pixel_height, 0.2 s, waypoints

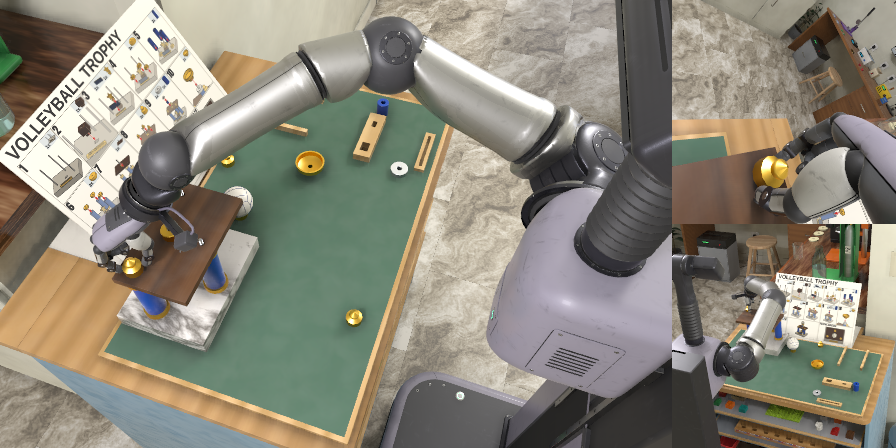R -291 688 402, 0 100 0, -96 0 -28, 15, tips 11 21 104, 12 59 105, 6 38 58, -9 35 52. Base. Camera 866, 0 83 56, 100 1 0

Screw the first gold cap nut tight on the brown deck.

R131263178500499500493t484505500i516494500m500500499r500500500 B500500500
